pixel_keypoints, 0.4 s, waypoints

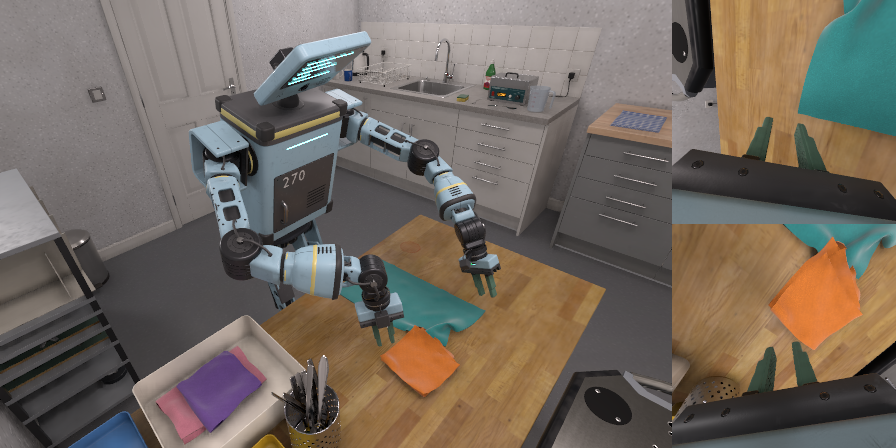R 128 300 954, 21 88 43, 97 -24 2, 24. L 474 213 1146, 33 93 16, -52 4 85, 32. Base. Camera 1651, -4 -84 -54

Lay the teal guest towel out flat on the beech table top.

R540616500 L639547500 B523500499
